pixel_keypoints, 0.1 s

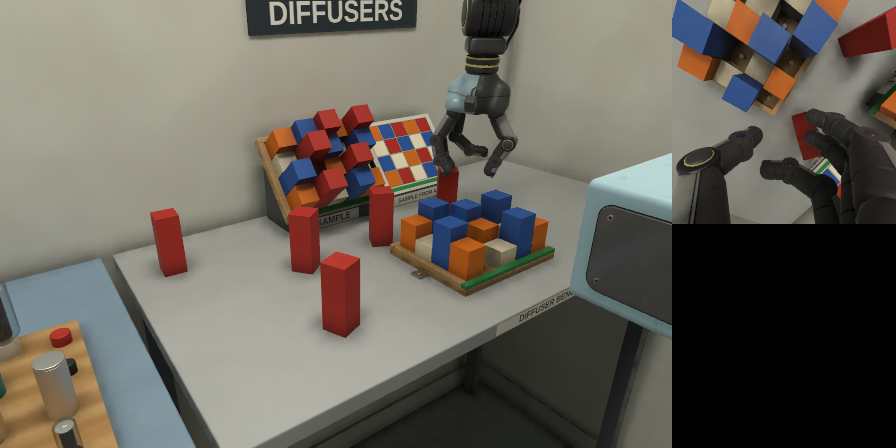R 267 -122 984, 0 89 45, -90 -20 39, 56, tips 0 -41 176, 30 37 178, 0 39 178, -30 -17 149. Base. Camera 1286, -2 -92 -40

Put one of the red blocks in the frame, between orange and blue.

R630312519641402525606397513t500500500i500499500m500500500r500500499
